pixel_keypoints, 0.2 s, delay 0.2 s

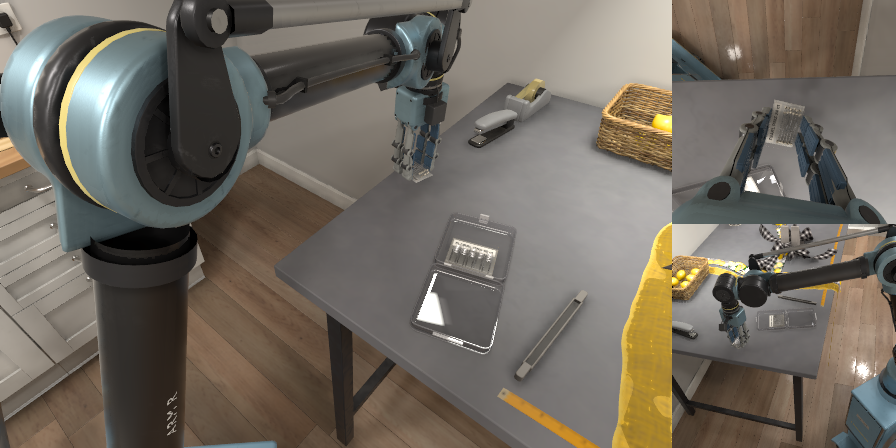R 157 -125 835, 3 73 68, 83 -39 39, 43. Camera 550, -3 -73 -68

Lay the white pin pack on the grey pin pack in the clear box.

R586325491570416493589402489
